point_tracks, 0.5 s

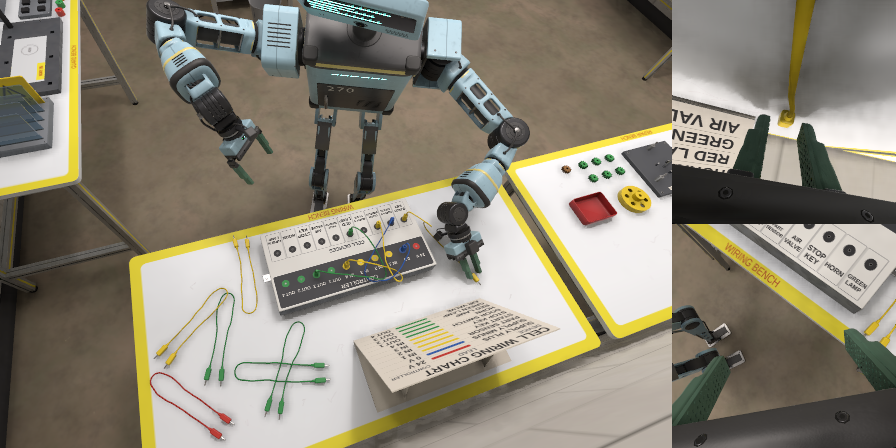R -224 -171 1026, 38 58 73, -37 81 -45, 110. L 436 153 1122, 40 89 23, 84 -45 30, 28. Base. Camera 1056, 7 -46 -88
0: (233.7, 132.4, 0.938)
1: (268.0, 147.9, 1.055)
2: (247.1, 180.9, 0.996)
10: (460.4, 237.9, 1.094)
11: (477.9, 267.5, 1.129)
12: (467.0, 275.0, 1.114)
base: (0.000, 0.000, 0.000)

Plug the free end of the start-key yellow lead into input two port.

0: (233.7, 132.5, 0.938)
1: (268.0, 147.9, 1.055)
2: (247.1, 181.0, 0.996)
10: (461.3, 240.9, 1.098)
11: (478.7, 270.3, 1.132)
12: (467.9, 277.8, 1.118)
